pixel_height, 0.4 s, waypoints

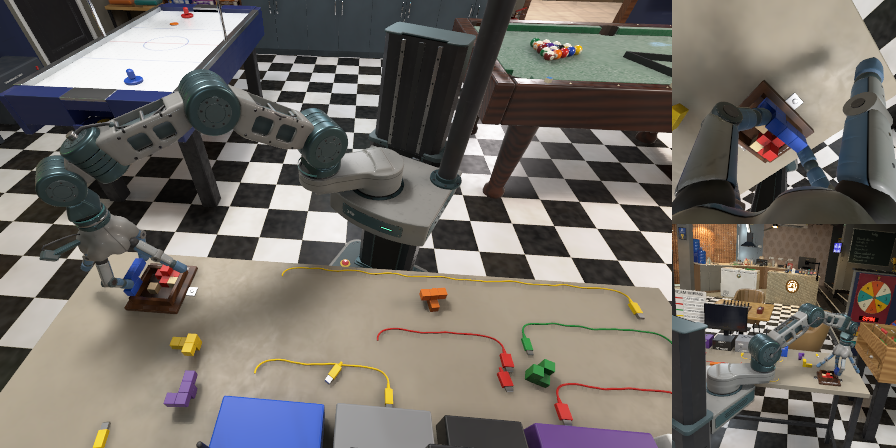R -463 623 452, 5 100 0, 5 -1 100, 55, tips 0 -36 157, 115 0 146, 0 39 157, -116 0 145. Base. Camera 695, 1 72 70, 100 -1 0

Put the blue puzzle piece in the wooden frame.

R133264088500500502486t500503499i500500499m500494499r500500500 B500500500
